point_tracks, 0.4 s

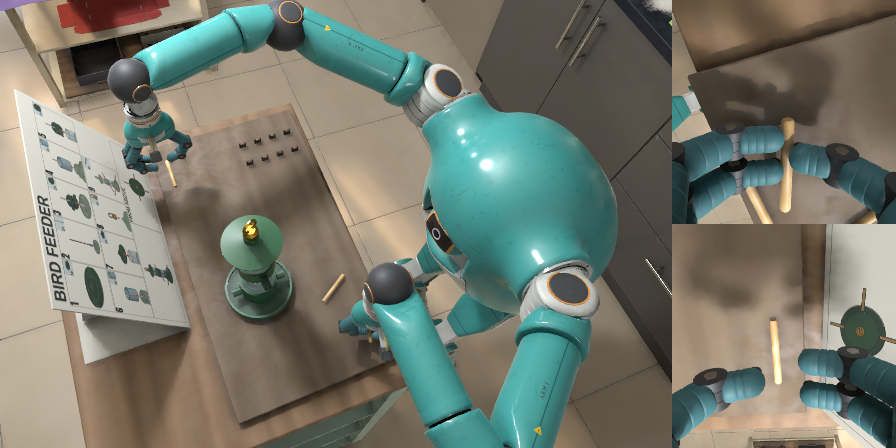R -350 -122 1101, -6 48 88, -92 31 -24, 20, tips 0 -20 129, 12 17 130, -12 17 131. L 64 201 1021, -6 46 88, -99 5 -10, 2, tips 0 12 129, 12 -8 130, -12 -7 130. Base. Camera 1019, 7 -47 -88
0: (147.1, 124.5, 0.996)
1: (171.1, 159.5, 1.106)
2: (151.4, 165.1, 1.096)
3: (0.000, -0.020, 0.129)
4: (0.012, 0.017, 0.130)
5: (-0.012, 0.017, 0.131)
10: (377.8, 309.9, 0.915)
11: (363.3, 330.9, 1.020)
12: (375.1, 330.1, 1.022)
13: (0.000, 0.012, 0.129)
14: (0.012, -0.008, 0.130)
15: (-0.012, -0.007, 0.130)
base: (0.000, 0.000, 0.000)

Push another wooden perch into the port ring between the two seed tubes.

0: (147.3, 124.7, 0.996)
1: (171.0, 159.8, 1.106)
2: (151.8, 165.2, 1.097)
3: (0.000, -0.019, 0.129)
4: (0.012, 0.018, 0.130)
5: (-0.012, 0.018, 0.130)
10: (379.8, 304.7, 0.893)
11: (365.4, 326.6, 0.998)
12: (376.4, 325.9, 1.000)
13: (0.000, 0.007, 0.126)
14: (0.012, -0.004, 0.129)
15: (-0.012, -0.002, 0.128)
